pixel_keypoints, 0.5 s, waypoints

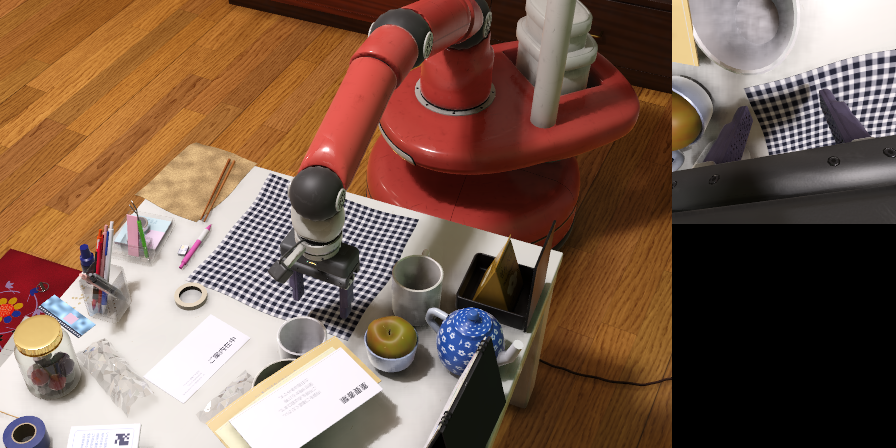R -22 119 1505, 2 72 69, -89 -30 34, 72. Camera 1188, -2 -72 -69

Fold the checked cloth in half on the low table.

R481540506510635506458606505
